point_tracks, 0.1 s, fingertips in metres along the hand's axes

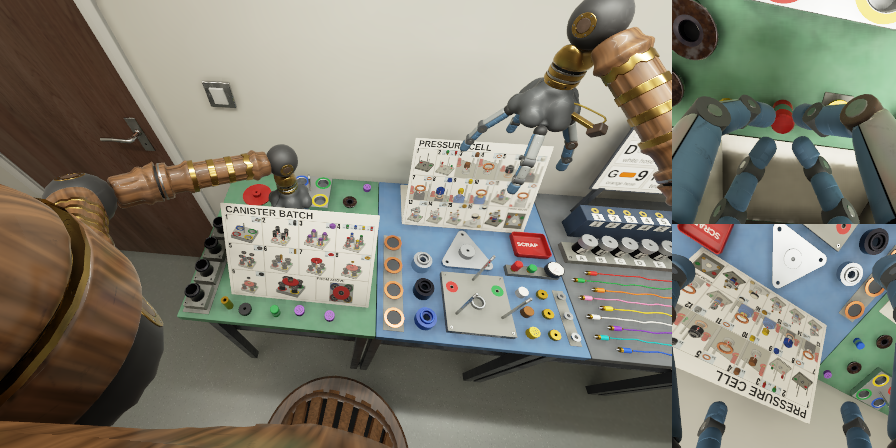R 425 -167 705, 0 57 82, -95 -25 18, 195, tips 0 -110 179, 109 0 179, 0 109 179, -109 0 179. L -137 -2 986, 1 57 82, 66 -62 42, 30, tips 0 25 178, 25 0 178, 0 -25 178, -25 1 178. Base. Camera 1720, 0 -57 -82
0: (540.5, 109.1, 0.606)
1: (560.7, 163.3, 0.685)
2: (465.6, 144.5, 0.724)
3 thumb: (0.000, -0.110, 0.179)
4 index: (0.109, 0.000, 0.179)
5 middle: (0.000, 0.109, 0.179)
6 ring: (-0.109, 0.000, 0.179)
10: (289.5, 199.7, 0.887)
11: (299.6, 217.7, 0.997)
12: (288.9, 226.9, 0.976)
13 thumb: (0.000, 0.025, 0.178)
14 index: (0.025, 0.000, 0.178)
15 middle: (0.000, -0.025, 0.178)
16 ring: (-0.025, 0.001, 0.178)
base: (0.000, 0.000, 0.000)

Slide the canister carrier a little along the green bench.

0: (540.5, 109.1, 0.606)
1: (560.7, 163.4, 0.685)
2: (465.6, 144.5, 0.723)
10: (290.3, 186.2, 0.867)
11: (299.7, 205.6, 0.978)
12: (289.9, 215.8, 0.954)
13 thumb: (0.000, 0.026, 0.179)
14 index: (0.025, 0.000, 0.179)
15 middle: (0.000, -0.026, 0.179)
16 ring: (-0.026, 0.000, 0.179)
